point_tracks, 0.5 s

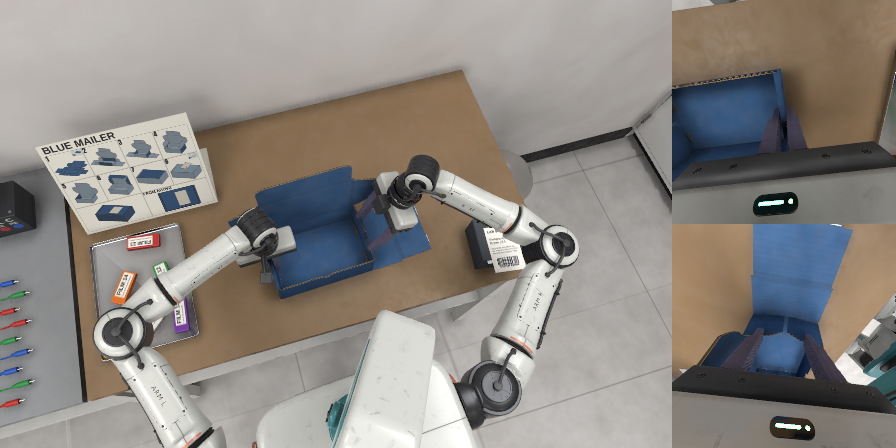R 78 14 1173, -36 44 82, 31 89 -33, 76. L -155 100 1179, -1 36 93, -95 29 -12, 10. Base. Camera 1181, 1 -37 -93
0: (389.3, 205.8, 1.074)
1: (360.5, 211.5, 1.189)
2: (373.8, 246.8, 1.157)
10: (265.2, 248.8, 1.067)
11: (265.6, 266.1, 1.177)
12: (277.5, 262.4, 1.181)
base: (0.000, 0.000, 0.000)

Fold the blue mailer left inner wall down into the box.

0: (383.8, 204.4, 1.060)
1: (356.3, 210.5, 1.176)
2: (369.9, 246.5, 1.143)
10: (266.5, 250.3, 1.086)
11: (267.3, 267.0, 1.196)
12: (277.7, 263.8, 1.199)
